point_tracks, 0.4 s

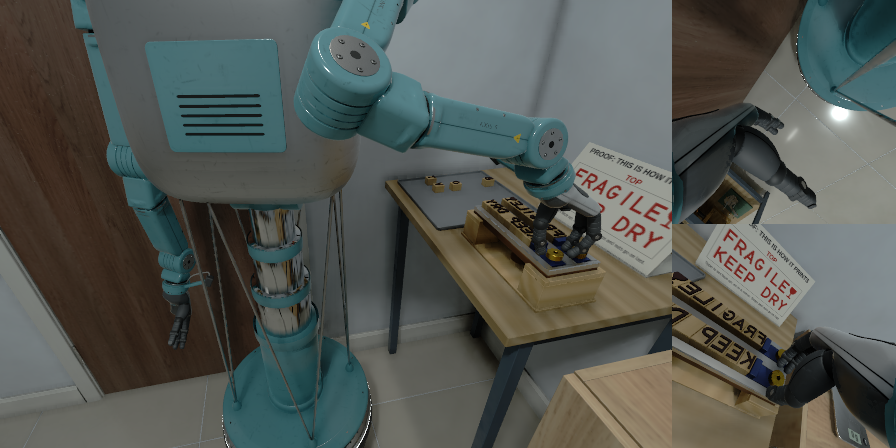R 377 40 601, 3 85 52, 100 -5 2, 32, tips 15 23 124, 21 71 126, 4 70 125. L -415 308 907, -2 92 -40, 23 -38 -90, 96, tips 15 12 123, 21 -106 124, 4 -106 125. Base. Camera 1268, -3 -85 -52
0: (577.9, 182.5, 0.538)
1: (539.5, 247.0, 0.600)
2: (569.5, 245.5, 0.601)
3: (0.015, 0.023, 0.124)
4: (0.021, 0.071, 0.126)
5: (0.004, 0.070, 0.125)
10: (184.2, 295.4, 0.955)
11: (170.8, 339.8, 0.855)
12: (179.1, 343.3, 0.959)
13: (0.015, 0.012, 0.123)
14: (0.021, -0.106, 0.124)
15: (0.004, -0.106, 0.125)
base: (0.000, 0.000, 0.000)

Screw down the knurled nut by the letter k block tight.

0: (579.1, 180.2, 0.535)
1: (545.3, 249.2, 0.587)
2: (564.5, 240.2, 0.608)
3: (0.015, 0.022, 0.124)
10: (184.0, 295.7, 0.954)
11: (170.6, 340.1, 0.854)
12: (178.8, 343.6, 0.958)
